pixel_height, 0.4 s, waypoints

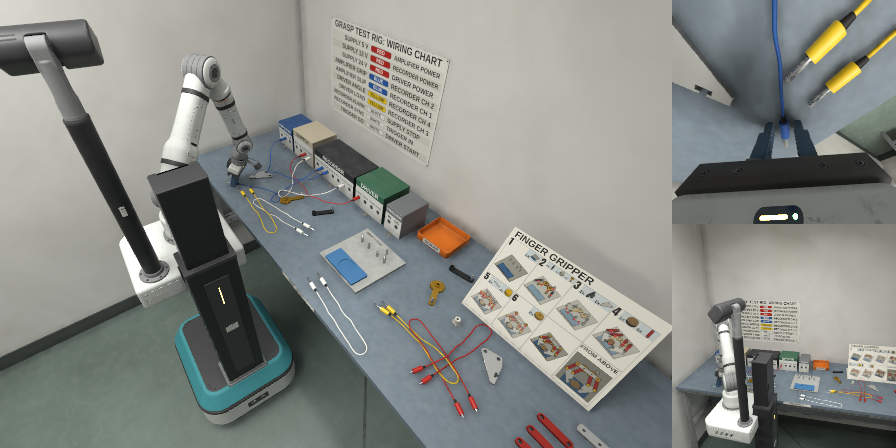R -452 1000 1353, -33 94 6, -19 0 -98, 28. Base. Camera 1015, 0 68 73, 100 -1 0

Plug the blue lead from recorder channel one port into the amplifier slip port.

R234181012500500500472 B500500500
